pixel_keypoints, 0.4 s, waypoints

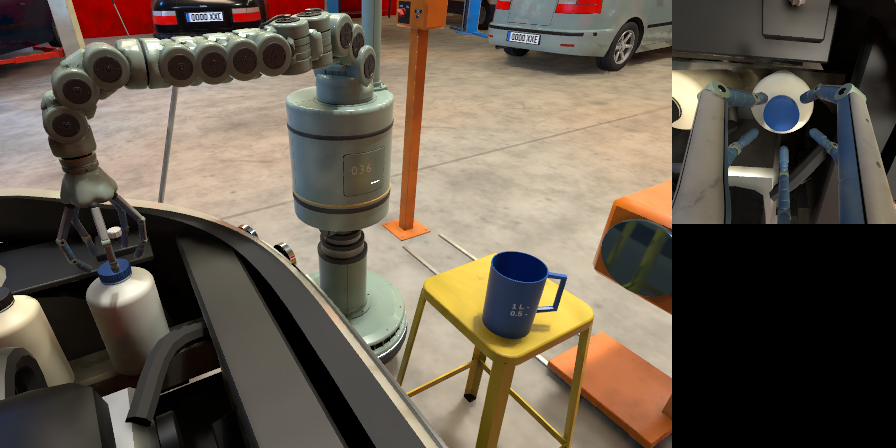R -465 67 887, 2 86 50, 92 17 -34, 84, tips 0 -48 191, 46 -15 191, 28 39 191, -28 39 191, -46 -15 191. Camera 1271, -2 -86 -51

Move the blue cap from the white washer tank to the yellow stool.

R259471500258539502298555499t500500500i500500500m500500500r500500500l500500500
